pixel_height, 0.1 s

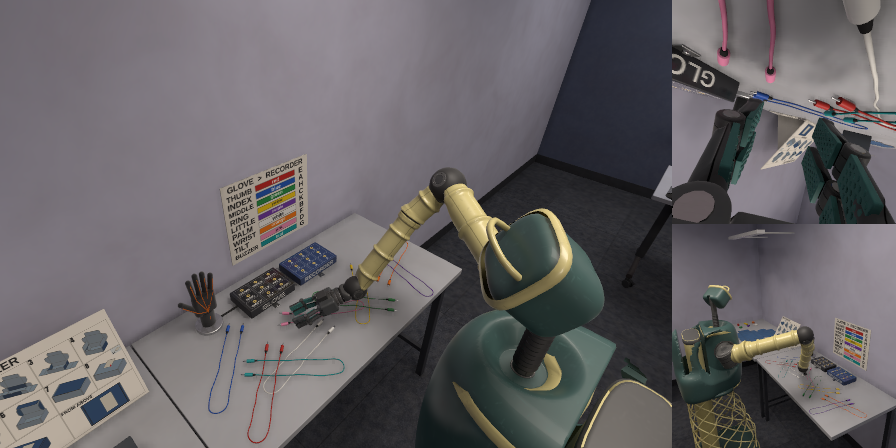R -109 1080 956, -89 38 -24, 26 -1 -97, 50. Base. Camera 1152, 2 58 82, 100 -3 0

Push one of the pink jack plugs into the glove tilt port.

R297315066500500500500 B500500500
